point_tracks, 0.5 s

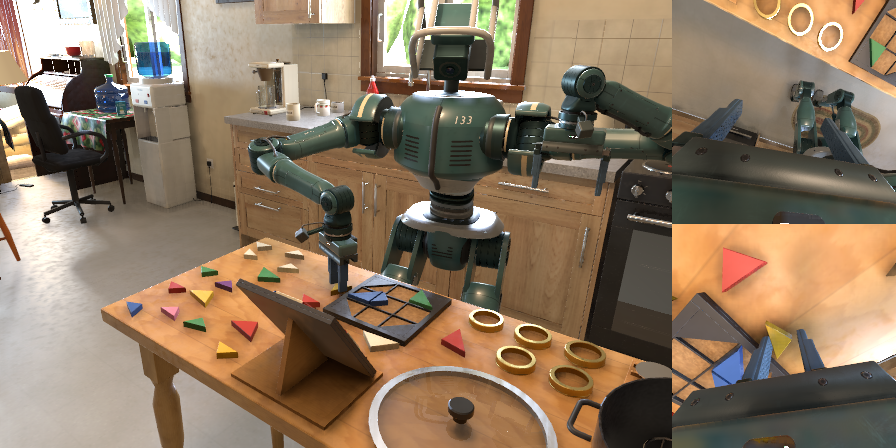R 5 141 1212, 1 93 36, -46 -32 83, 36. L 479 -80 1049, 1 93 36, -89 -16 43, 110. Base. Camera 590, -1 -93 -36
0: (336.6, 235.5, 1.168)
1: (342.5, 286.5, 1.188)
2: (331.8, 276.9, 1.235)
10: (574.5, 127.0, 1.006)
11: (532.1, 180.8, 1.078)
12: (599.8, 188.8, 1.021)
base: (0.000, 0.000, 0.000)

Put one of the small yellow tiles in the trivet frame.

0: (336.7, 235.5, 1.168)
1: (341.8, 285.8, 1.191)
2: (332.5, 277.4, 1.232)
